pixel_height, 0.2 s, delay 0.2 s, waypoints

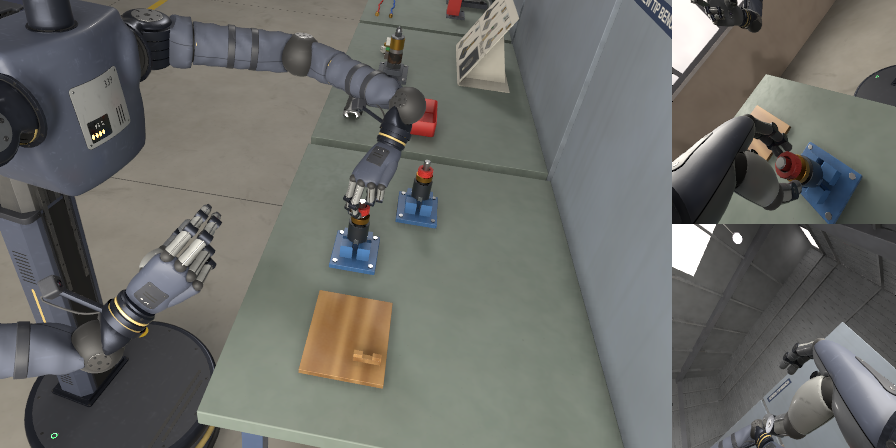R -159 492 608, 40 -30 87, 56 -67 -49, 62, tips 15 8 124, 23 85 125, 6 85 125, -10 40 66, -22 39 59. L 109 662 910, 0 100 1, 58 -1 82, 39, tips 15 -19 125, 24 -73 126, 6 -74 126, -10 -41 60, -21 -40 54. Base. Camera 797, 5 62 78, 100 -8 0

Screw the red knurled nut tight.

R196221304500500500499t500500500i500500500m500501500r500500500l501500499 L360204136499410500501t500499500i500500500m500501500r500502505l500501506 B500500500
